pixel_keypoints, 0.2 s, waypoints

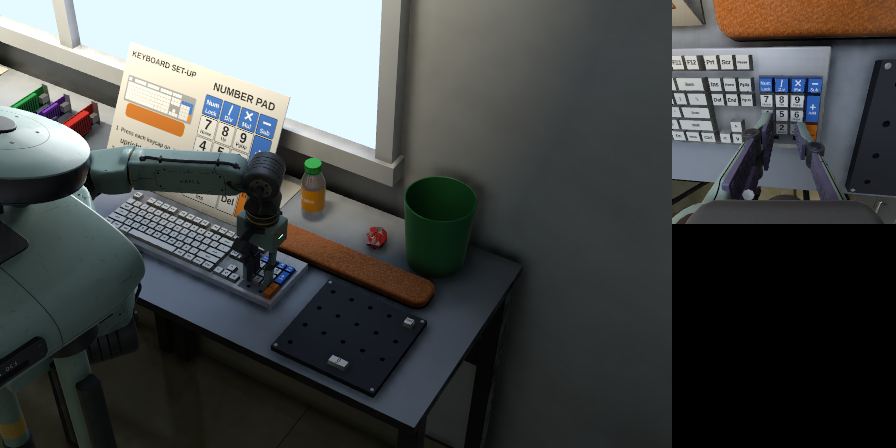R -149 94 1920, -8 73 68, 85 41 -33, 28. Base. Camera 2169, 1 -76 -65

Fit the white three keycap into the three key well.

R425496496415557496432570497
